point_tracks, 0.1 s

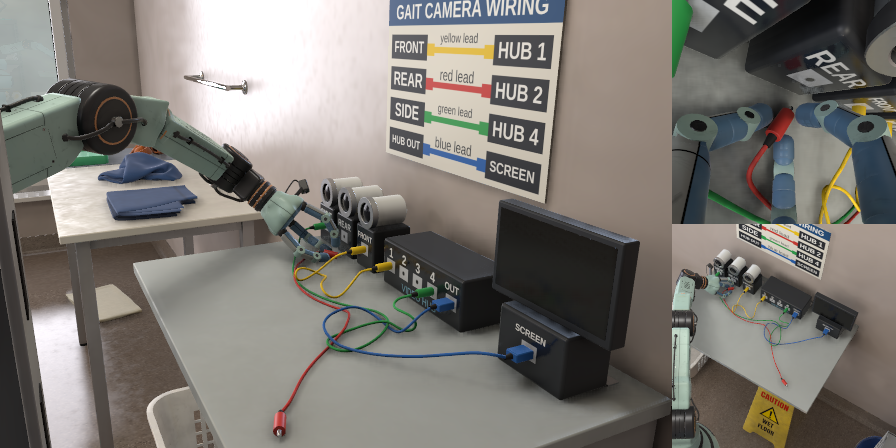R -17 49 1241, 78 63 5, 16 -11 -98, 22, tips 0 -19 146, 16 10 146, -17 9 147. Base. Camera 427, 0 -96 -29
0: (279.0, 209.4, 1.235)
1: (324.8, 248.4, 1.262)
2: (327.8, 246.8, 1.220)
3: (0.000, -0.019, 0.146)
4: (0.016, 0.010, 0.146)
5: (-0.017, 0.009, 0.147)
base: (0.000, 0.000, 0.000)

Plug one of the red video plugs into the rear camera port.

0: (279.0, 210.0, 1.235)
1: (325.1, 248.9, 1.258)
2: (327.6, 247.6, 1.225)
3: (0.000, -0.015, 0.146)
4: (0.012, 0.007, 0.146)
5: (-0.012, 0.007, 0.147)
